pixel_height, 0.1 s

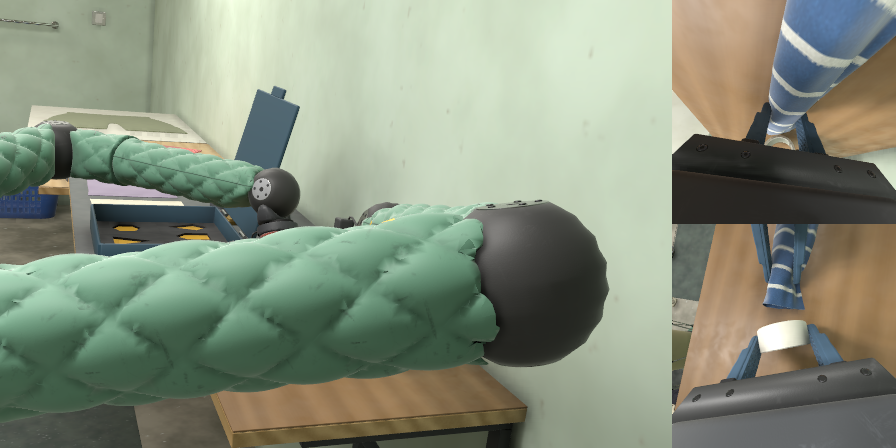R 25 429 1085, -35 83 43, 75 -2 66, 63. L -33 456 1175, 21 87 -45, 91 0 41, 34. Camera 476, 3 24 97, 99 -11 0

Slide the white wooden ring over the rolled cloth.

R322324046501502503495 L285315020
